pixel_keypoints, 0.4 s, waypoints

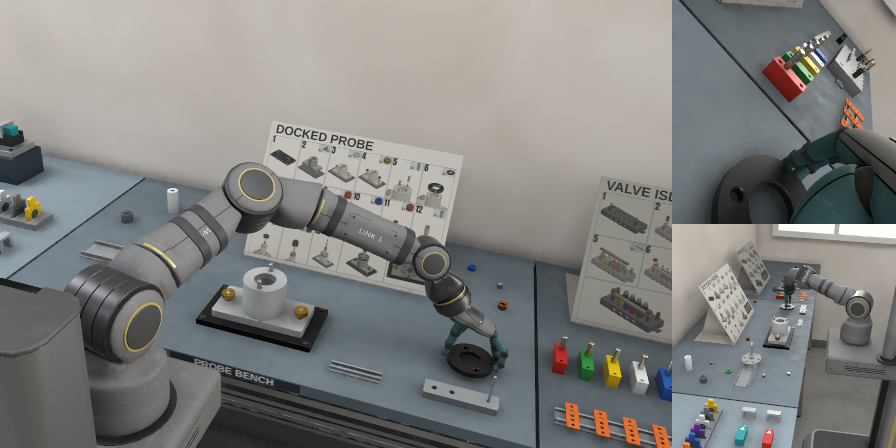R 241 236 1115, -9 87 48, 96 21 -19, 78, tips 13 -6 105, 18 85 105, 3 85 105. Base. Camera 1592, 9 -87 -48

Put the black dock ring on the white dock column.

R567542493536616496579639489t499523502i499485503m500491501 B500500500
